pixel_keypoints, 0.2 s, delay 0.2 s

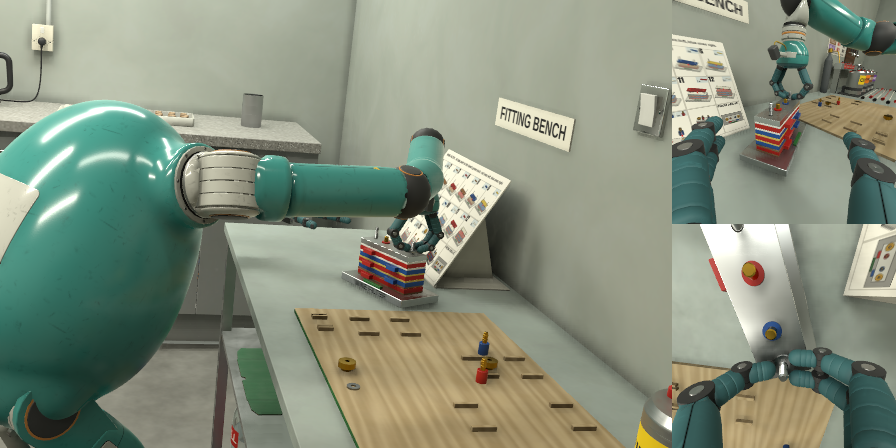R 167 60 1808, -11 97 24, 91 0 41, 12, tips 0 -17 129, 12 13 130, -12 12 131. L -16 -10 1932, 83 30 -48, -54 15 -83, 126, tips 0 75 145, 12 -74 147, -12 -74 147. Base. Camera 583, 11 -97 -24

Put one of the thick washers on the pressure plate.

R583463501570543501580543500t500501499i500499499m500499500 L451470500 B500500500
